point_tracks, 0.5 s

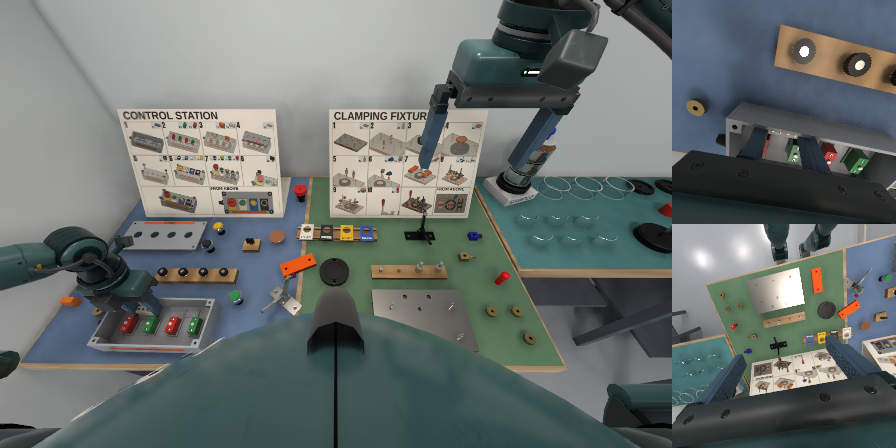R 176 -87 319, 0 64 77, -100 0 0, 110. L -424 188 549, -1 71 71, 100 2 -1, 39. Base. Head 0 50. Camera 1430, 0 -64 -77
0: (526.6, 45.1, 0.227)
1: (521.6, 156.0, 0.319)
2: (421.1, 156.0, 0.319)
10: (110.3, 277.7, 0.465)
11: (157.7, 307.8, 0.549)
12: (131.5, 307.2, 0.550)
base: (0.000, 0.000, 0.000)
head: (-0.001, 0.874)

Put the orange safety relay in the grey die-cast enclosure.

0: (526.2, 45.0, 0.227)
1: (521.3, 155.8, 0.319)
2: (420.9, 155.9, 0.319)
10: (107.4, 275.7, 0.459)
11: (159.1, 306.5, 0.543)
12: (126.0, 305.7, 0.544)
head: (-0.003, 0.872)
